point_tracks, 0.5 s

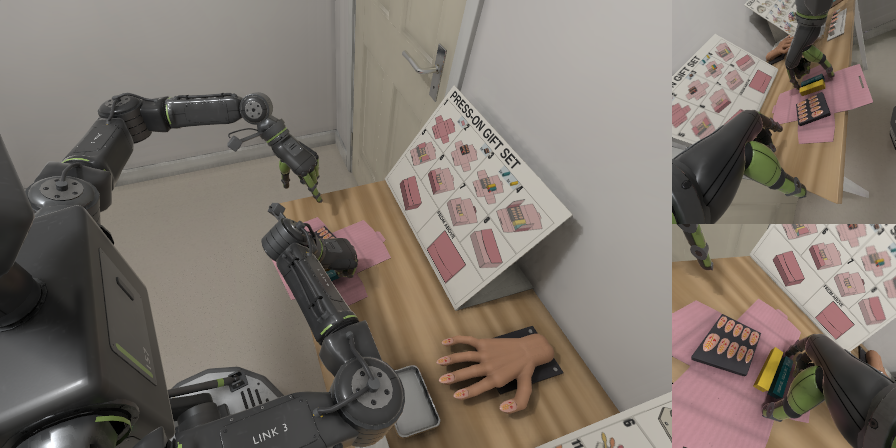R -2 107 858, 1 64 77, 89 -36 28, 57, tips 17 -2 124, 15 97 125, 6 43 71, -10 40 62, -22 39 55. L -84 -83 947, 10 67 73, -81 -37 45, 63, tips 15 6 125, 15 -100 126, 6 -44 74, -10 -40 66, -22 -39 59. Base. Camera 1548, -2 -64 -77
0: (333.6, 238.0, 0.766)
1: (318.9, 276.9, 0.847)
2: (349.3, 263.5, 0.869)
3: (0.017, -0.002, 0.124)
4: (0.015, 0.097, 0.125)
5: (0.006, 0.043, 0.071)
6: (-0.010, 0.040, 0.062)
7: (-0.022, 0.039, 0.055)
10: (292.8, 150.8, 0.859)
11: (288.7, 184.5, 0.966)
12: (314.5, 195.5, 0.928)
13: (0.015, 0.006, 0.125)
14: (0.015, -0.100, 0.126)
15: (0.006, -0.044, 0.074)
16: (-0.010, -0.040, 0.066)
17: (-0.022, -0.039, 0.059)
base: (0.000, 0.000, 0.000)

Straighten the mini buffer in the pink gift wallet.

0: (333.1, 235.3, 0.758)
1: (318.0, 274.9, 0.839)
2: (349.3, 261.2, 0.861)
3: (0.015, -0.004, 0.124)
4: (0.015, 0.098, 0.125)
5: (0.006, 0.043, 0.074)
6: (-0.010, 0.040, 0.065)
7: (-0.022, 0.039, 0.059)
10: (292.8, 150.8, 0.859)
11: (288.7, 184.5, 0.965)
12: (314.4, 195.5, 0.929)
13: (0.016, 0.006, 0.125)
14: (0.015, -0.099, 0.126)
16: (-0.010, -0.040, 0.065)
17: (-0.021, -0.039, 0.060)
